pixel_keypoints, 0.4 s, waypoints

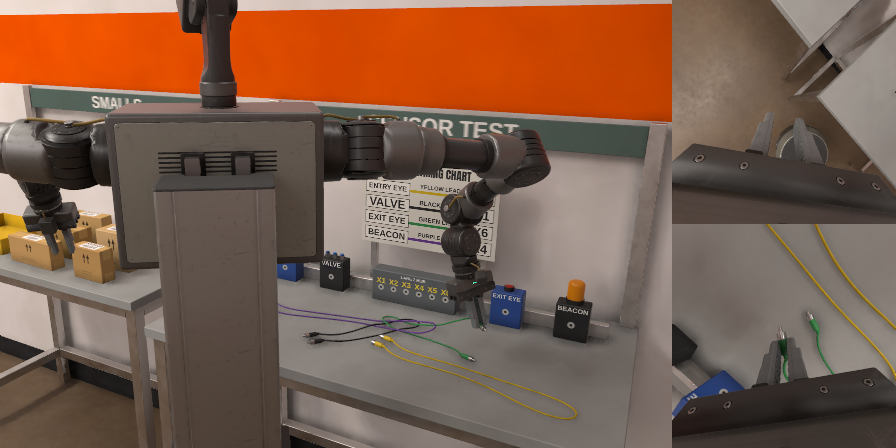R 355 243 1524, 24 96 13, -89 27 -36, 10. L -670 60 1506, 2 80 60, 99 -9 9, 28. Base. Camera 760, 1 -96 -29

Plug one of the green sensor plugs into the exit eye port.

R637574487650635499642636510 L214476500 B500500500
